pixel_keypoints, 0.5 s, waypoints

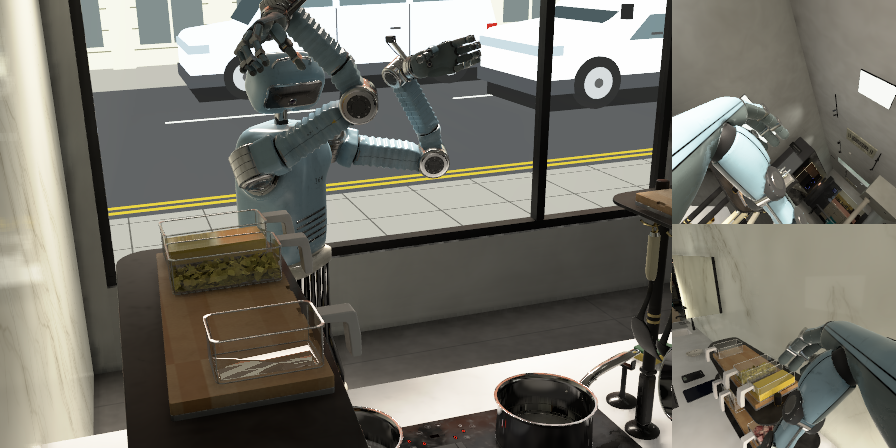R -112 -329 1633, 52 83 -20, -56 15 -82, 108, tips 16 26 127, 25 152 128, 7 154 127, -11 154 122, -28 155 104. L 272 -426 1972, -23 25 -94, -93 24 29, 108, tips 16 -23 126, 25 -155 127, 7 -155 127, -11 -156 122, -28 -156 103. Camera 1050, -3 -95 -32

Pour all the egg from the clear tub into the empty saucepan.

R395231451444299432406276432t500503499i500496499m500495500r500496500l500499501 L613239500
